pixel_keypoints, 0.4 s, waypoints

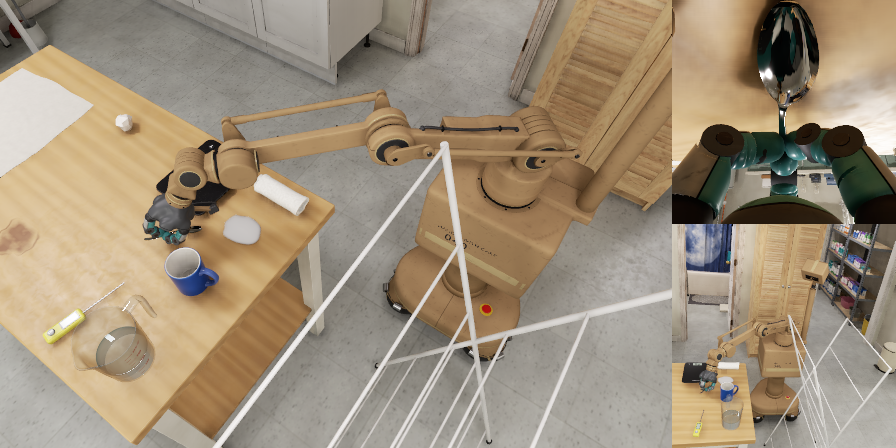R -421 23 1135, -49 66 57, -1 65 -76, 1, tips 0 -11 109, 10 6 110, -8 5 108. Camera 1855, 0 -55 -84

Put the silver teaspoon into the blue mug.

R340456482326504481324510486t500502498i496498497m503498497
